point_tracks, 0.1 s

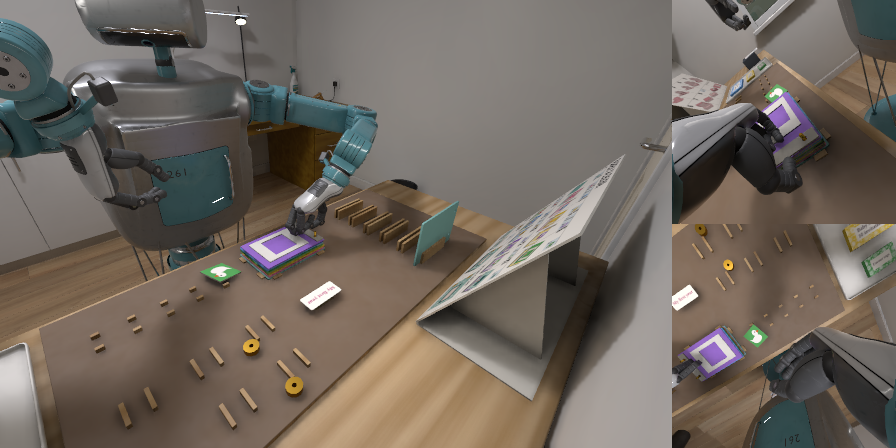R -300 -67 514, 40 5 92, -31 95 9, 12, tips 15 33 124, 21 61 125, 4 60 126. L -71 20 725, -14 83 54, 68 -32 66, 16, tips 17 -25 107, 17 -69 108, 6 -43 72. Base. Camera 1230, 4 -86 -52
0: (73.7, 168.5, 0.405)
1: (160.4, 174.5, 0.513)
2: (155.4, 192.7, 0.516)
3: (0.015, 0.033, 0.124)
4: (0.021, 0.061, 0.125)
5: (0.004, 0.060, 0.126)
10: (309.8, 186.7, 0.660)
11: (310.6, 229.1, 0.737)
12: (299.4, 234.2, 0.714)
13: (0.017, -0.025, 0.107)
14: (0.017, -0.069, 0.108)
15: (0.006, -0.043, 0.072)
base: (0.000, 0.000, 0.000)

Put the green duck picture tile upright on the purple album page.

0: (73.7, 168.5, 0.405)
1: (160.4, 174.6, 0.513)
2: (155.4, 192.6, 0.516)
4: (0.021, 0.060, 0.125)
5: (0.004, 0.061, 0.126)
10: (309.8, 182.1, 0.655)
11: (310.6, 225.3, 0.732)
12: (299.3, 230.3, 0.708)
14: (0.017, -0.068, 0.108)
15: (0.006, -0.043, 0.074)
